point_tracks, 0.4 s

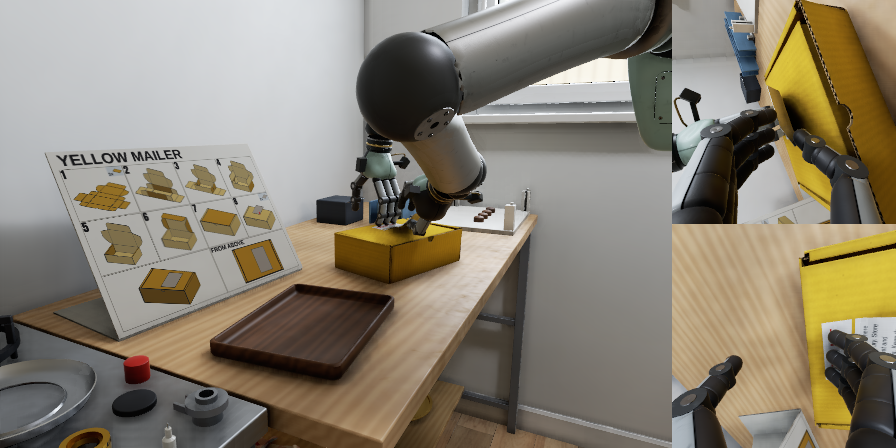R 83 -30 1123, -10 94 32, 61 31 -73, 92, tips 0 -56 145, 23 55 146, 0 54 146, -23 54 146. L 162 -22 993, -20 28 94, -6 95 -30, 18, tips 0 19 145, 23 -17 146, 0 -17 146, -23 -17 146. Base. Camera 1138, -1 -98 -20
0: (376.0, 160.8, 1.085)
1: (354.7, 203.8, 1.164)
2: (385.9, 217.6, 1.082)
3: (0.000, -0.056, 0.145)
4: (0.023, 0.055, 0.146)
5: (0.000, 0.054, 0.146)
6: (-0.023, 0.054, 0.146)
10: (434.1, 193.3, 0.880)
11: (411.6, 221.4, 0.987)
12: (411.9, 204.2, 0.999)
13: (0.000, 0.019, 0.145)
14: (0.023, -0.017, 0.146)
15: (0.000, -0.017, 0.146)
16: (-0.023, -0.017, 0.146)
base: (0.000, 0.000, 0.000)

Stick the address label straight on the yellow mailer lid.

0: (375.9, 162.8, 1.085)
1: (354.2, 205.2, 1.165)
2: (385.3, 219.6, 1.083)
4: (0.023, 0.054, 0.147)
6: (-0.023, 0.053, 0.147)
10: (433.5, 193.5, 0.881)
11: (411.1, 221.8, 0.987)
12: (411.3, 204.5, 0.999)
14: (0.023, -0.016, 0.146)
16: (-0.023, -0.017, 0.147)
